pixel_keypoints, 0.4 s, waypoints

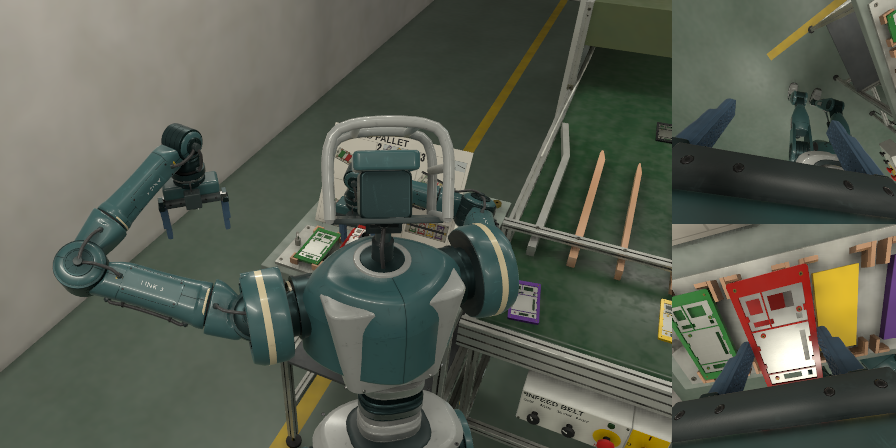R 61 44 1645, 3 79 61, 90 24 -36, 75. L -294 7 1304, 2 80 60, 96 -17 20, 110. Base. Camera 1121, -1 -80 -60

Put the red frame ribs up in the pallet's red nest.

R513481514500527513527540515 L354433500 B500500500
